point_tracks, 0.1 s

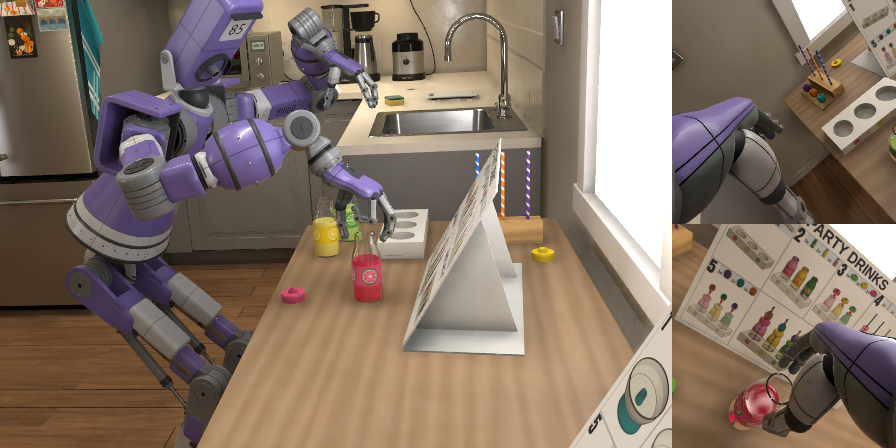R 53 16 1409, 6 96 28, 96 2 -29, 59, tips 15 10 124, 23 84 125, 6 84 125, -10 40 66. L 33 -302 1907, 6 96 28, -96 -2 29, 96, tips 15 12 123, 21 -106 124, 4 -106 125, -13 -107 122. Base. Camera 548, -6 -96 -28
0: (359.9, 168.4, 1.376)
1: (342.9, 231.2, 1.421)
2: (384.4, 232.2, 1.398)
3: (0.015, 0.010, 0.124)
4: (0.023, 0.084, 0.125)
5: (0.006, 0.084, 0.125)
6: (-0.010, 0.040, 0.066)
10: (345.2, 54.0, 1.873)
11: (326.1, 103.4, 1.923)
12: (370.6, 102.2, 1.890)
13: (0.015, 0.012, 0.123)
14: (0.021, -0.106, 0.124)
15: (0.004, -0.106, 0.125)
16: (-0.013, -0.107, 0.122)
base: (0.000, 0.000, 0.000)

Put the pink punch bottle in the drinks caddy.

0: (360.1, 171.6, 1.377)
1: (343.0, 234.2, 1.422)
2: (384.7, 235.3, 1.400)
6: (-0.010, 0.040, 0.067)
10: (345.3, 54.0, 1.873)
11: (326.1, 103.4, 1.923)
12: (370.6, 102.2, 1.890)
